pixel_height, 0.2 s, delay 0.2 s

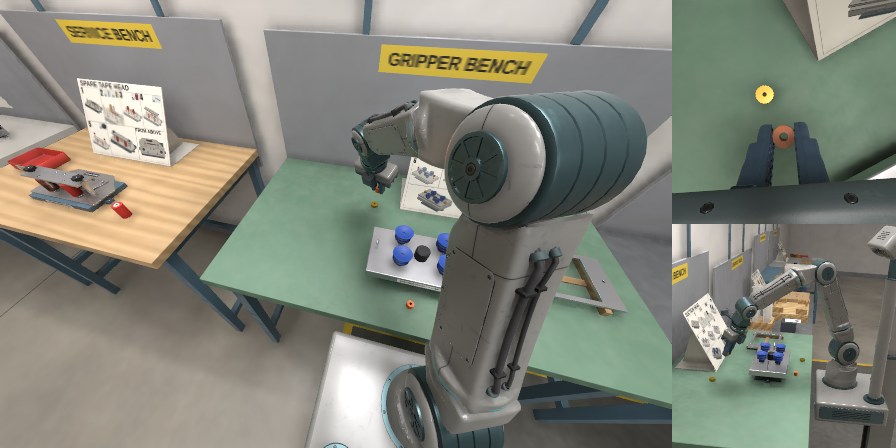R 132 450 543, 24 92 31, 78 0 -62, 17. Base. Head 14 49. Camera 589, 0 75 66, 100 0 0

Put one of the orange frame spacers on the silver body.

R379202150499500500483 B500500500 E499500
